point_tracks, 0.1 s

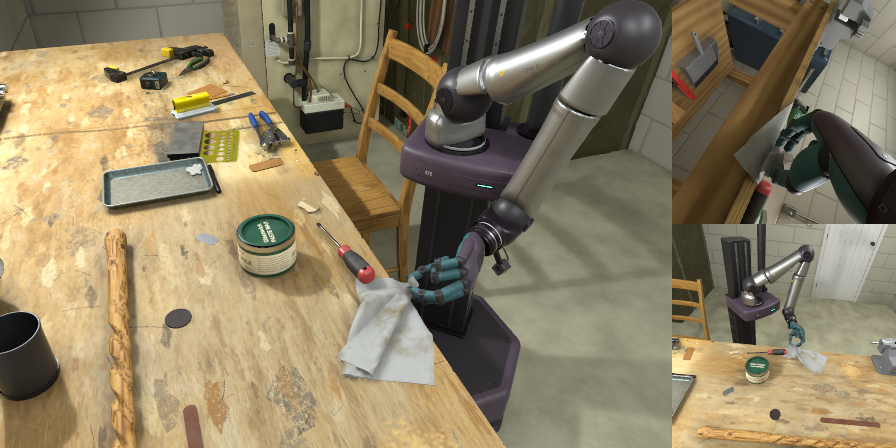R 145 109 932, -96 25 11, 5 57 -82, 28, tips 15 25 124, 23 68 126, 6 68 125, -10 40 66, -21 39 60. Camera 1439, 1 -82 -57
0: (483.6, 268.2, 0.918)
1: (414.1, 275.4, 0.951)
2: (418.9, 293.4, 0.912)
3: (0.015, 0.025, 0.124)
4: (0.023, 0.068, 0.126)
5: (0.006, 0.068, 0.125)
6: (-0.010, 0.040, 0.066)
7: (-0.021, 0.039, 0.060)

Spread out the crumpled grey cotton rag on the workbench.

0: (492.2, 266.0, 0.916)
1: (422.2, 273.3, 0.949)
2: (427.4, 291.2, 0.910)
3: (0.015, 0.025, 0.125)
